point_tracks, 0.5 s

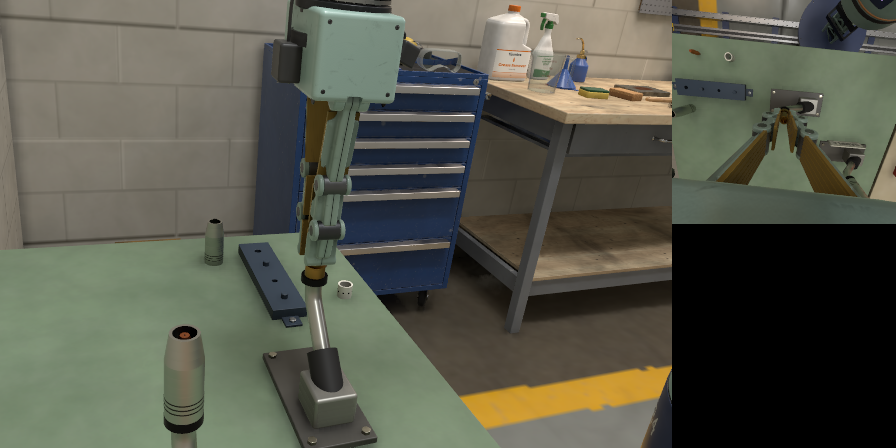R -20 17 671, -11 91 39, 31 40 -86, 15. Camera 461, 11 -91 -39
0: (328.7, 130.8, 0.624)
1: (312.3, 231.9, 0.686)
2: (321.5, 245.5, 0.656)

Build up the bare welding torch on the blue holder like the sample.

0: (329.0, 131.8, 0.625)
1: (324.2, 235.1, 0.684)
2: (311.0, 243.7, 0.660)
